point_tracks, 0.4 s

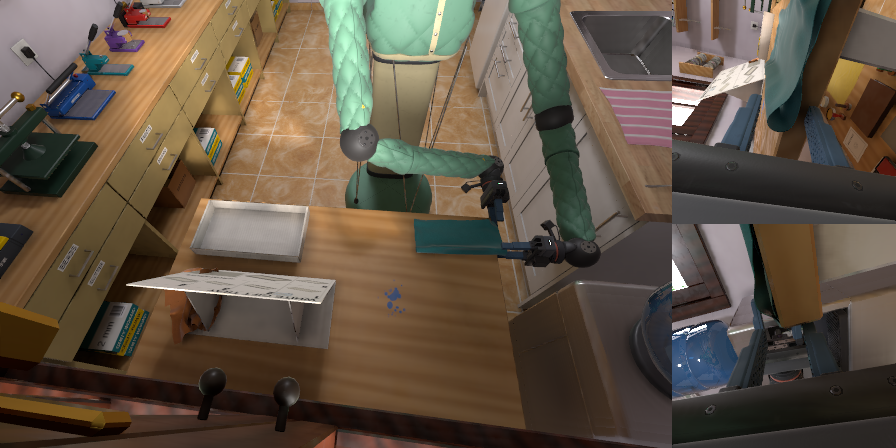R 519 -10 996, -10 90 -43, 7 44 90, 36. L 506 80 936, -98 -1 19, 16 53 83, 45. Base. Camera 868, -5 -53 -85
0: (491.6, 188.4, 1.047)
1: (499.5, 216.0, 0.970)
2: (492.4, 223.8, 1.021)
10: (546.1, 250.6, 0.913)
11: (498.9, 254.2, 0.963)
12: (505.3, 244.4, 0.908)
base: (0.000, 0.000, 0.000)

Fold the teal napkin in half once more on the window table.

0: (491.9, 192.4, 1.040)
1: (499.8, 220.4, 0.963)
2: (492.7, 228.1, 1.014)
10: (545.6, 250.6, 0.914)
11: (498.5, 254.2, 0.964)
12: (504.9, 244.4, 0.909)
